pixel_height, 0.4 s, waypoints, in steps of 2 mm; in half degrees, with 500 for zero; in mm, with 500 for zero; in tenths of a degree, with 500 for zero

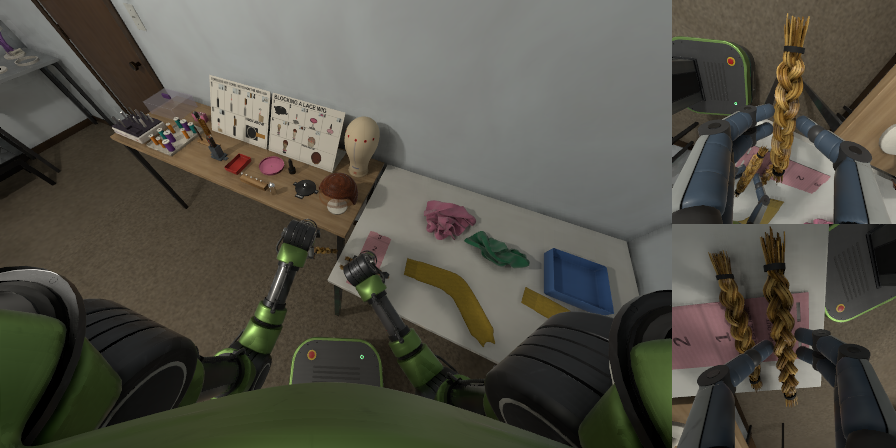R 101 833 295, 0 100 0, -45 0 -89, 23, tips 0 -20 145, 12 20 147, -12 20 147. L -95 758 373, 0 100 0, 5 0 100, 23, tips 0 21 145, 12 -19 146, -12 -19 146. Base. Camera 1644, 0 84 54, 100 0 0

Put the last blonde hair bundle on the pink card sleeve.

R361278391500501501485t500511497i500490497m500491497 L310248443500500500485t500490497i500510496m500510496 B500500500
